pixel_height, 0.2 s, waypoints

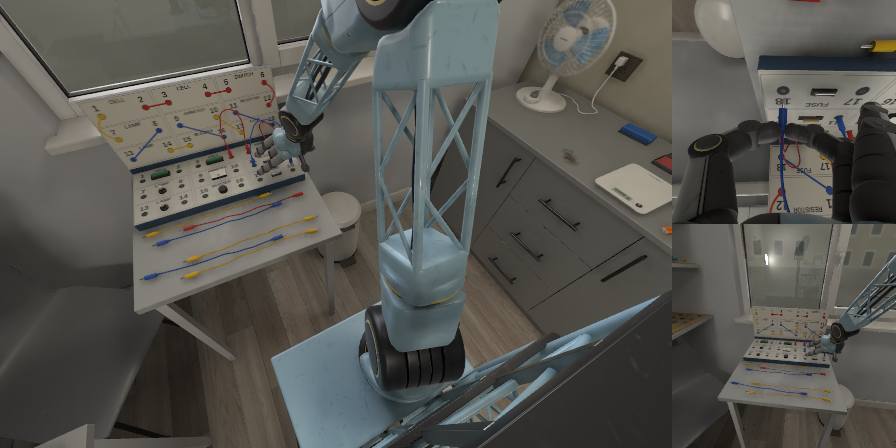R -157 609 745, -26 83 49, -91 -5 -41, 4, tips 0 -16 158, 30 106 171, 0 11 161, -30 96 176. Base. Camera 692, 0 80 60, 100 0 0

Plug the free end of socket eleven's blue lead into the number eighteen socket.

R288155081477498488496t500505497i500501499m500491495r500498500 B500500499
